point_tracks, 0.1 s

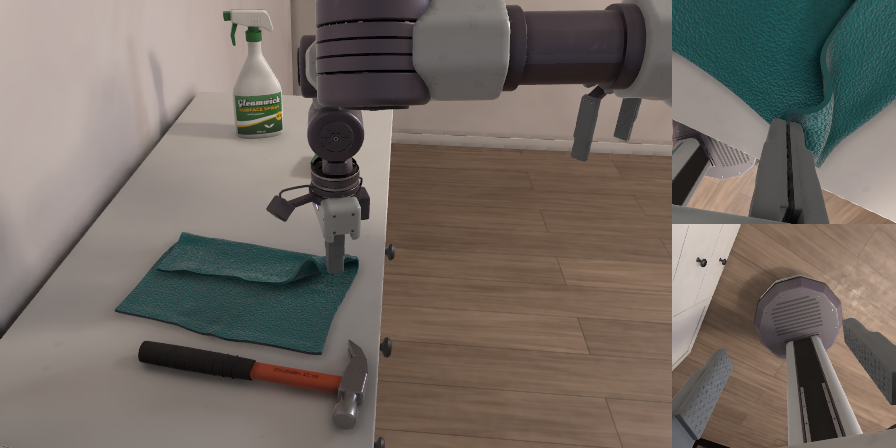R 390 -122 929, 0 85 53, 77 -33 54, 104. L -2 70 913, -1 85 53, -20 -52 83, 1. Camera 1394, 1 -85 -53
0: (621.5, 58.4, 0.866)
1: (577.7, 150.7, 0.895)
2: (624.0, 128.7, 0.962)
10: (334.0, 198.9, 0.849)
11: (332.1, 267.2, 0.921)
12: (335.0, 275.6, 0.904)

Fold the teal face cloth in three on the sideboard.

0: (621.4, 58.5, 0.866)
1: (577.5, 150.7, 0.896)
2: (623.7, 128.7, 0.963)
10: (334.0, 217.4, 0.845)
11: (332.1, 284.7, 0.917)
12: (335.4, 293.1, 0.900)
